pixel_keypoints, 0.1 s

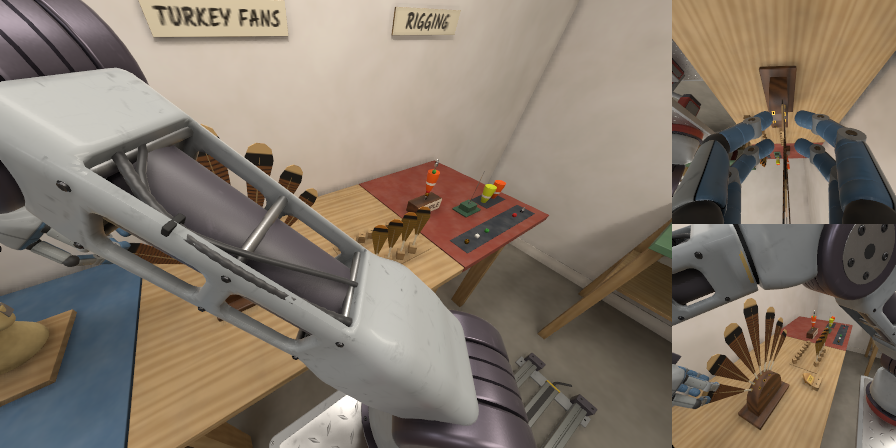R -427 39 432, 49 43 76, -50 -57 65, 24, tips 18 -20 147, 18 20 146, -18 20 147, -18 -20 147. Base. Camera 590, 0 -76 -65

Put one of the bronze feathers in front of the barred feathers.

R177484488274539490277518491t500500500i500500500m500500500r500500500
